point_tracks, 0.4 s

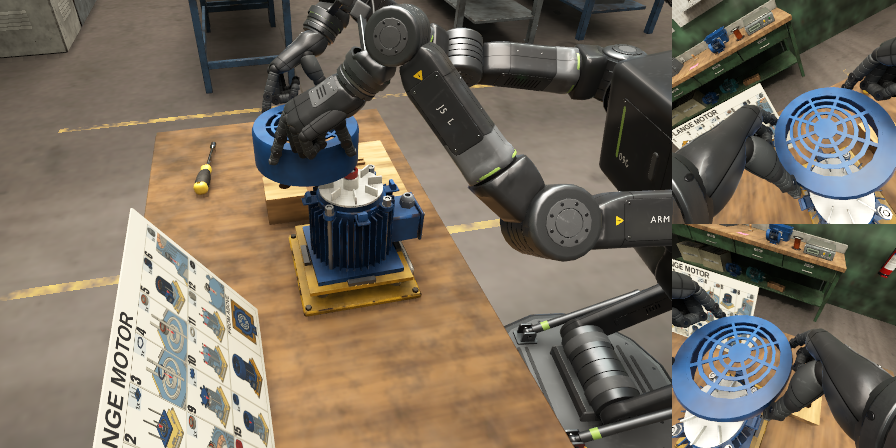R -67 -190 870, 11 96 25, -98 15 -15, 71, tips 12 -12 122, 16 103 124, 6 44 74, -10 40 66, -21 39 60. L -37 -109 758, -4 60 80, 97 -16 16, 72, tips 7 12 122, 11 -105 123, 6 -45 64, -10 -43 57, -22 -42 52. Base. Camera 702, -1 -77 -64
0: (287.0, 40.2, 0.840)
1: (322.0, 110.1, 0.876)
2: (270.2, 116.3, 0.863)
3: (0.012, -0.012, 0.122)
4: (0.016, 0.103, 0.124)
5: (0.006, 0.044, 0.074)
6: (-0.010, 0.040, 0.066)
7: (-0.021, 0.039, 0.060)
10: (310.4, 85.7, 0.662)
11: (340.0, 146.6, 0.765)
12: (280.1, 154.7, 0.750)
13: (0.007, 0.012, 0.122)
14: (0.011, -0.105, 0.123)
15: (0.006, -0.045, 0.064)
16: (-0.010, -0.043, 0.057)
17: (-0.022, -0.042, 0.052)
base: (0.000, 0.000, 0.000)

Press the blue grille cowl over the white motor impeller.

0: (288.7, 39.9, 0.832)
1: (320.1, 110.8, 0.867)
2: (276.3, 116.2, 0.855)
3: (0.022, -0.006, 0.124)
4: (0.021, 0.090, 0.127)
6: (-0.010, 0.041, 0.066)
10: (310.9, 83.5, 0.668)
11: (336.0, 144.9, 0.770)
12: (285.5, 151.6, 0.757)
13: (0.018, 0.005, 0.125)
14: (0.014, -0.101, 0.125)
15: (0.006, -0.045, 0.065)
16: (-0.010, -0.042, 0.058)
17: (-0.021, -0.041, 0.053)
base: (-0.074, -0.019, 0.043)
